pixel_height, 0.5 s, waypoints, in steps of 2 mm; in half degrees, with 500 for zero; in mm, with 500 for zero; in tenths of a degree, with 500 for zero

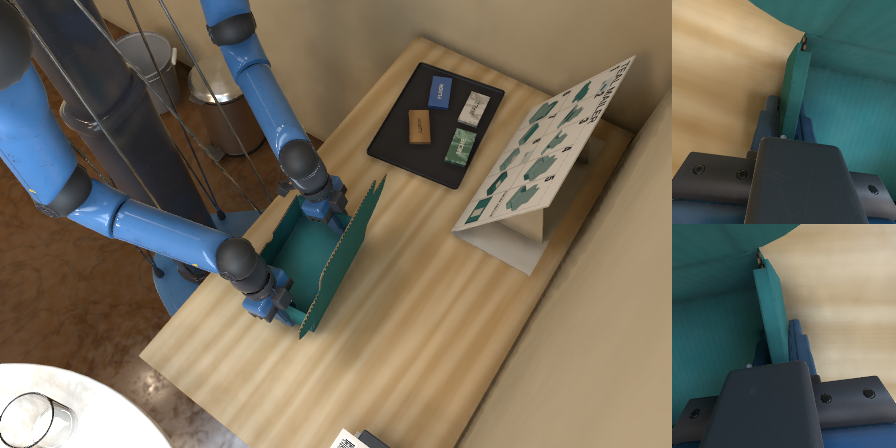R -144 1091 367, 33 93 -17, -45 0 -89, 13. L -35 1084 575, 34 93 -17, -45 1 -89, 14. Base. Camera 1912, -4 88 47, 100 4 0

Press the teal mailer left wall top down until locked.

R289315411500500500491 L341226409500499500498 B500500500
